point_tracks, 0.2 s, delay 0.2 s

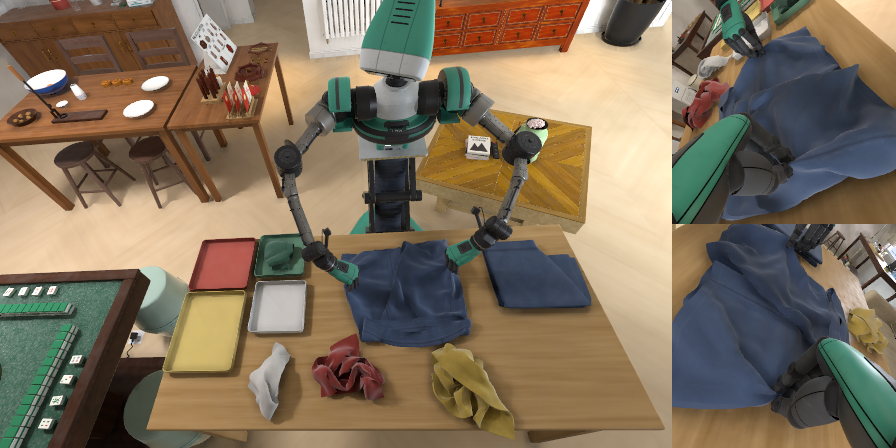R 51 207 1180, 10 61 79, 97 11 -21, 0, tips 13 36 125, 21 51 126, 2 50 126, -12 47 122, -27 49 109. L 415 141 1161, 9 61 79, 98 -21 5, 0, tips 14 -48 123, 22 -56 127, 3 -43 124, -13 -47 122, -28 -49 109. Base. Camera 1108, -9 -61 -79
0: (346.8, 263.0, 1.086)
1: (346.3, 279.5, 1.183)
2: (351.7, 280.3, 1.178)
3: (0.013, 0.036, 0.125)
4: (0.021, 0.051, 0.126)
5: (0.002, 0.050, 0.126)
6: (-0.012, 0.047, 0.122)
7: (-0.027, 0.049, 0.109)
10: (457.9, 243.8, 1.066)
11: (453.7, 261.9, 1.161)
12: (448.3, 263.1, 1.160)
13: (0.014, -0.048, 0.123)
14: (0.022, -0.056, 0.127)
15: (0.003, -0.043, 0.124)
16: (-0.013, -0.047, 0.122)
17: (-0.028, -0.049, 0.109)
base: (0.000, 0.000, 0.000)

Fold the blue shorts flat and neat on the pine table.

0: (346.4, 262.7, 1.085)
1: (346.0, 279.2, 1.181)
2: (351.4, 280.0, 1.177)
3: (0.019, 0.074, 0.106)
4: (0.019, 0.030, 0.116)
5: (0.005, 0.039, 0.120)
10: (458.4, 243.6, 1.063)
11: (454.1, 261.7, 1.159)
12: (448.7, 262.9, 1.158)
13: (0.020, -0.077, 0.106)
14: (0.019, -0.031, 0.116)
15: (0.005, -0.037, 0.120)
17: (-0.028, -0.050, 0.109)
